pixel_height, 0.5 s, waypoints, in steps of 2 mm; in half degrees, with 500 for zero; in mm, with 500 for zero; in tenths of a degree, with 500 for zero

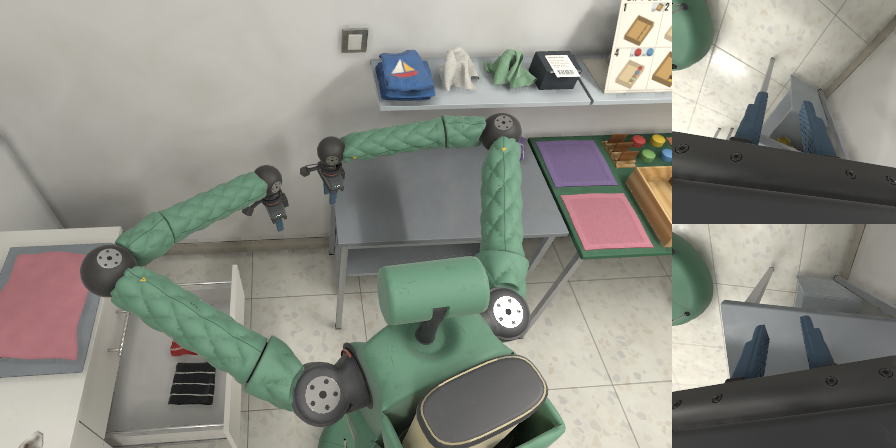R 19 1266 1093, 0 100 0, -41 0 91, 36. L -149 1267 976, 8 100 3, -41 1 91, 36. Base. Camera 2120, 2 79 61, 100 -3 0

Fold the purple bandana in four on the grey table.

R329195427500500500500 L277221426500500500500 B492492341
